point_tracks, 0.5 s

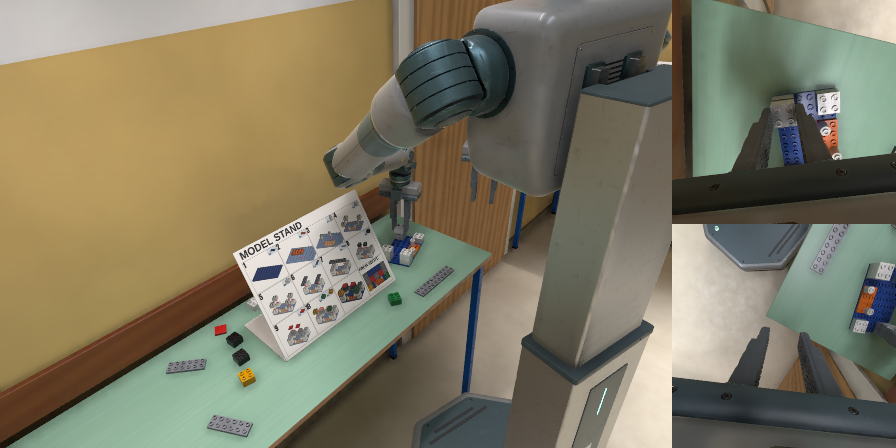R 433 -78 1301, 8 85 52, -89 -17 41, 39. L 218 8 1497, 8 85 52, 90 17 -41, 30. Base. Camera 853, -8 -85 -52
0: (485.5, 158.8, 1.239)
1: (492.1, 197.9, 1.289)
2: (471.3, 195.1, 1.314)
10: (399.1, 194.1, 1.435)
11: (406.4, 226.7, 1.487)
12: (392.2, 224.1, 1.508)
base: (0.000, 0.000, 0.000)

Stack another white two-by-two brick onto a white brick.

0: (485.5, 158.8, 1.239)
1: (492.0, 197.9, 1.289)
2: (471.4, 195.1, 1.313)
10: (399.0, 197.6, 1.443)
11: (402.0, 229.1, 1.501)
12: (396.4, 228.0, 1.509)
